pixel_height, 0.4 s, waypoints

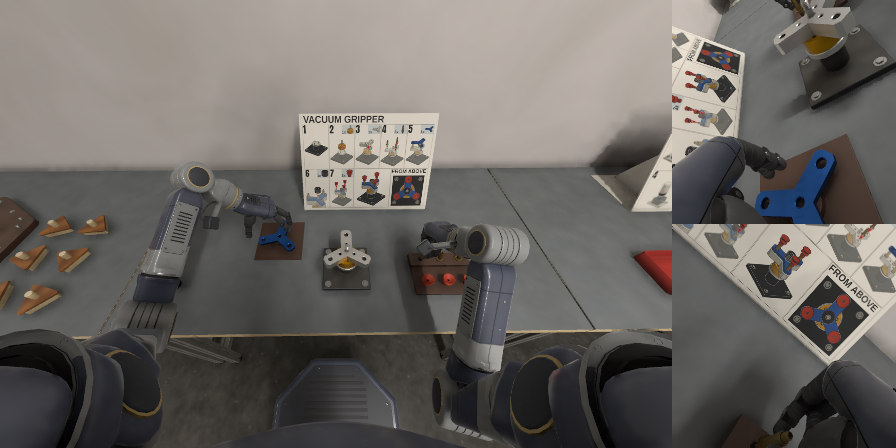R 245 528 315, 0 100 0, -9 0 100, 0, tips 15 37 124, 16 59 125, 6 44 65, -9 41 58, -21 40 53. L -196 529 387, 0 100 0, -97 0 -26, 96, tips 15 10 124, 23 -103 125, 6 -103 126, -10 -40 66, -22 -39 60. Base. Head 0 52. Camera 590, 0 79 61, 100 0 0

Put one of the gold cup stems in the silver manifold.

R425250064500500500501t501510497i501490497m500501497r499501499l500500500 Lt500500500i500500500m500499500r500500500l500500500 B500500500
